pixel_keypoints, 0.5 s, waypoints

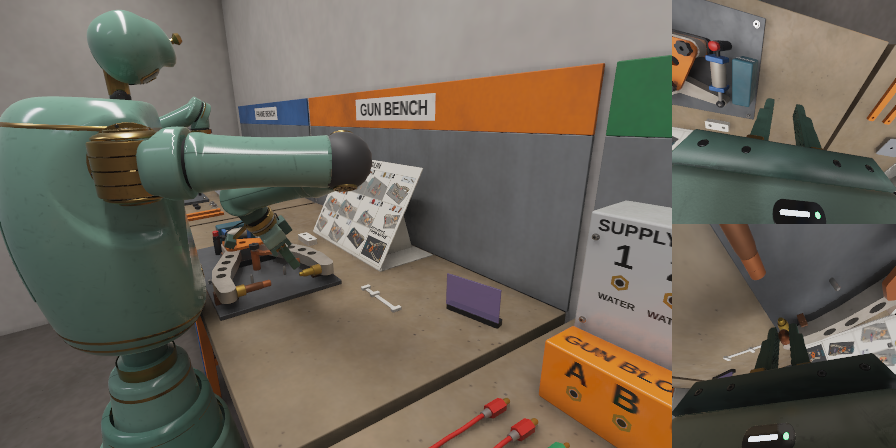R -105 90 895, 45 71 54, -43 -36 83, 15. L -436 -166 1260, 6 95 31, -48 -24 84, 28. Base. Camera 1287, -6 -95 -30

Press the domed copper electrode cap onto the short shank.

R424526515455578514453573501 L366373500
